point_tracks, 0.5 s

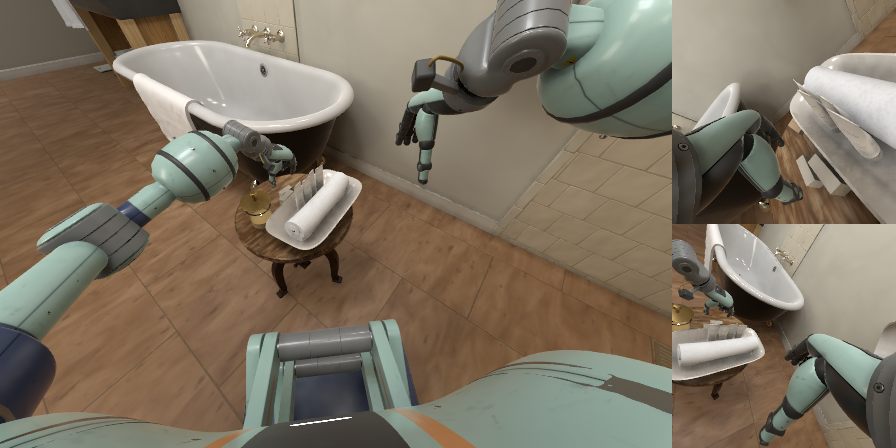R 137 -122 404, 0 64 77, -10 -76 64, 96, tips 15 -12 123, 21 106 124, 4 106 125, -13 107 122. L -170 -151 722, -16 53 83, -61 61 -50, 44, tips 15 -6 125, 16 -86 126, 6 -44 74, -10 -40 66. Camera 1003, 0 -64 -77
0: (433.3, 80.1, 0.312)
1: (422.3, 175.5, 0.367)
2: (401.5, 138.6, 0.441)
3: (0.015, -0.012, 0.123)
4: (0.021, 0.106, 0.124)
5: (0.004, 0.106, 0.125)
6: (-0.013, 0.107, 0.122)
10: (280.8, 145.6, 0.622)
11: (274.9, 181.1, 0.706)
12: (289.3, 171.2, 0.738)
13: (0.015, -0.006, 0.125)
14: (0.016, -0.086, 0.126)
15: (0.006, -0.044, 0.074)
16: (-0.010, -0.040, 0.066)

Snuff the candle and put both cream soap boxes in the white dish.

0: (433.4, 80.1, 0.312)
1: (422.3, 175.5, 0.367)
2: (401.6, 138.6, 0.441)
10: (281.6, 151.3, 0.635)
11: (276.2, 185.0, 0.721)
12: (289.5, 175.6, 0.751)
13: (0.015, -0.007, 0.124)
14: (0.015, -0.085, 0.125)
15: (0.006, -0.043, 0.074)
16: (-0.010, -0.040, 0.067)
